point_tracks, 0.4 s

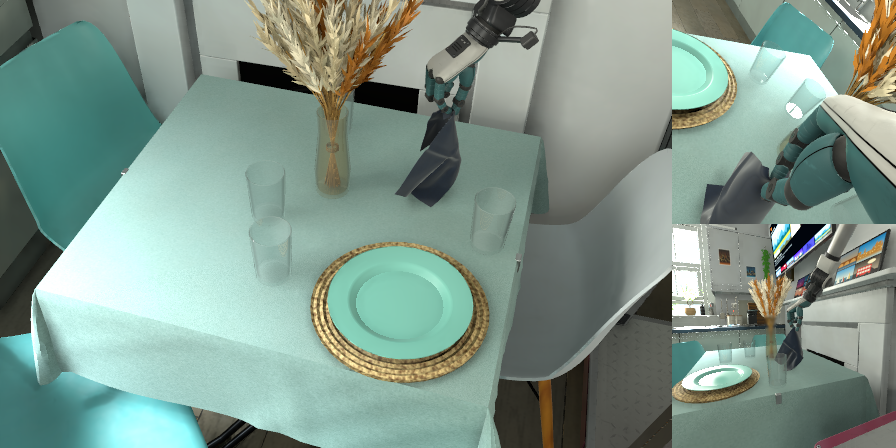R 206 -215 1426, -2 71 70, -93 25 -28, 0, tips 20 34 126, 20 47 120, 6 44 74, -10 40 66. Camera 1046, 0 -71 -70
0: (454.1, 50.9, 1.342)
1: (450.8, 106.0, 1.429)
2: (441.2, 108.3, 1.424)
3: (0.020, 0.034, 0.126)
4: (0.020, 0.047, 0.120)
5: (0.006, 0.044, 0.074)
6: (-0.010, 0.040, 0.066)

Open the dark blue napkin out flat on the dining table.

0: (496.9, 23.4, 1.366)
1: (492.0, 79.4, 1.452)
2: (482.6, 81.5, 1.447)
3: (0.021, 0.038, 0.125)
4: (0.020, 0.043, 0.118)
5: (0.006, 0.044, 0.075)
